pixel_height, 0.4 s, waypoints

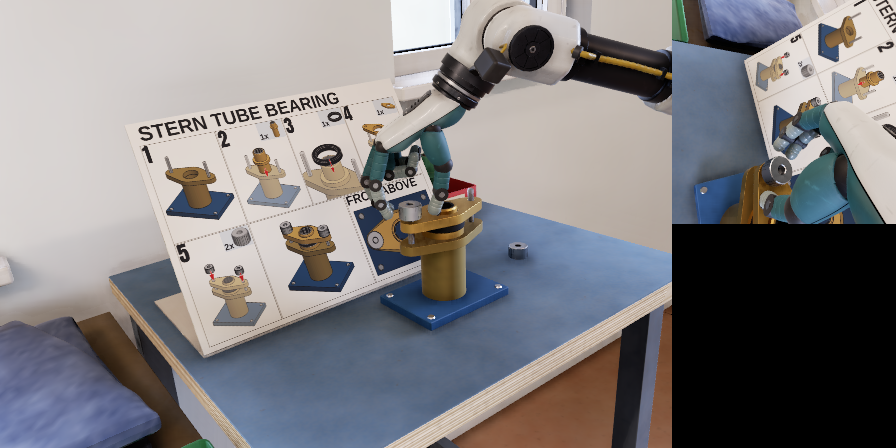R 70 237 689, 0 100 0, -99 0 12, 41, tips 15 19 125, 24 75 126, 7 74 125, -10 40 66, -21 39 59. Base. Camera 383, -3 34 94, 100 9 0

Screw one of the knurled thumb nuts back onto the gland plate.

R409204146500447501501t500500500i500500499r500500500l500500499 B500500500
